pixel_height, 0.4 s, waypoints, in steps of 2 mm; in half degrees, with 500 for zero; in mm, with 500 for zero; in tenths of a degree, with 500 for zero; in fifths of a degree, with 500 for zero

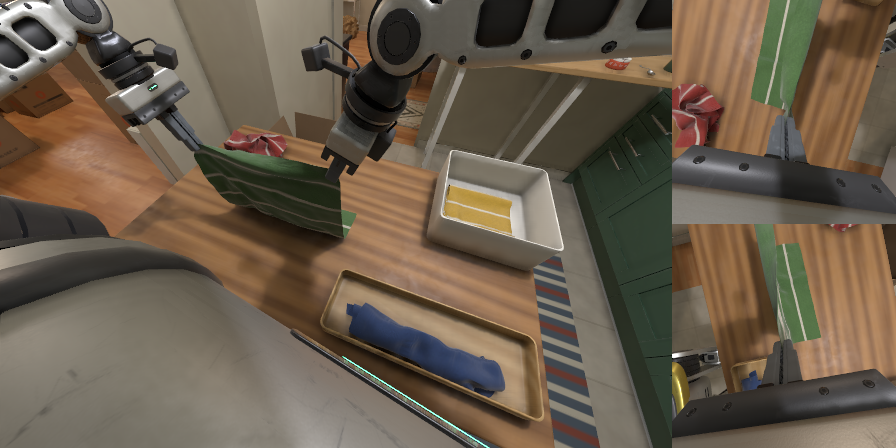R -2 251 286, -32 93 18, 38 -5 92, 2. L -294 279 406, 31 95 -6, -35 5 -94, 2. Base. Head 29 54. Camera 1339, 0 81 58, 100 0 0

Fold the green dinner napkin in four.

R326196531494498502499 L188162517495502502498 B500500500
